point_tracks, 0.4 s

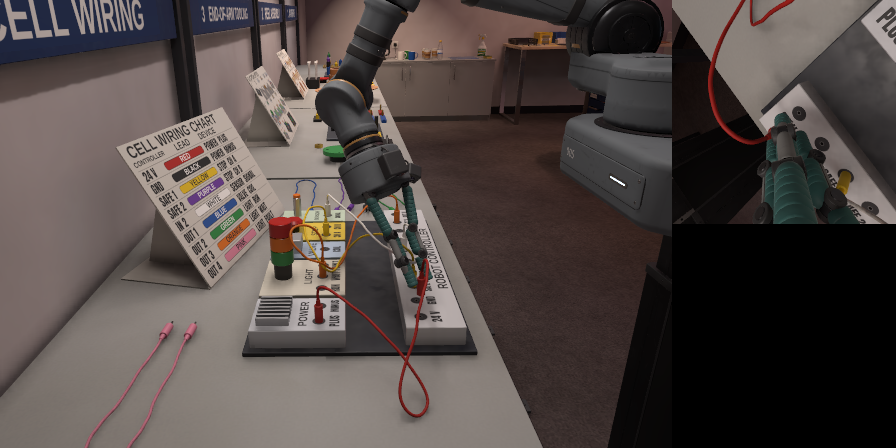R 120 79 796, 36 92 -12, -92 37 10, 16. Base. Camera 475, -2 -93 -37
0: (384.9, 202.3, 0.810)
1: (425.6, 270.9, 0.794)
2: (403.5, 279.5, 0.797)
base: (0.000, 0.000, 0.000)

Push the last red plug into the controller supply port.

0: (385.1, 203.5, 0.810)
1: (423.4, 273.0, 0.795)
2: (405.7, 279.8, 0.798)
